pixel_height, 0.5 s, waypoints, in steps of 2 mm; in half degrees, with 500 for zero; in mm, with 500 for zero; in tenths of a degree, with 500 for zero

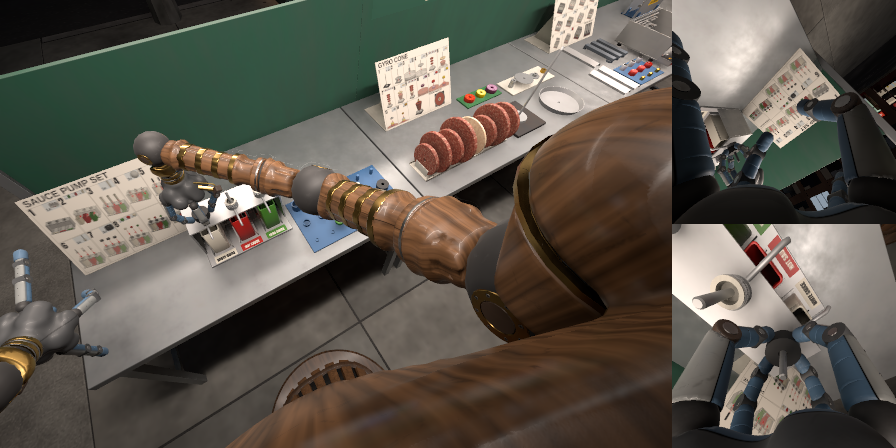R -435 785 512, 0 100 0, -80 0 -61, 45, tips 0 -32 178, 30 0 179, 1 32 179, -34 1 179. L -637 691 193, -38 66 65, -86 0 -50, 57, tips 0 39 179, 146 0 158, 0 -38 179, -145 0 158. Base. Camera 1773, 0 86 52, 100 0 0

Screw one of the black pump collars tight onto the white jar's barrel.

R200212494501614499485t500509496i485501493m497485493r518495493 L067303541500500500501t500500500i500500500m500500500r499500500 B500500500
